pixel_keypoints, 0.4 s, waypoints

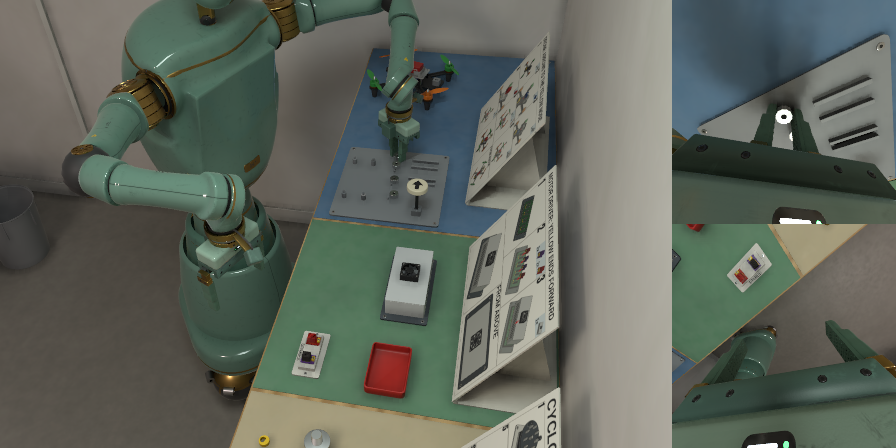R -182 108 1273, 4 73 68, -60 56 -56, 110. L 165 -186 1852, 4 73 68, 61 52 -60, 22. Base. Camera 2006, -4 -73 -68

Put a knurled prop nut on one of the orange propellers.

R391516500 L561327491565388493556379490 B500500500
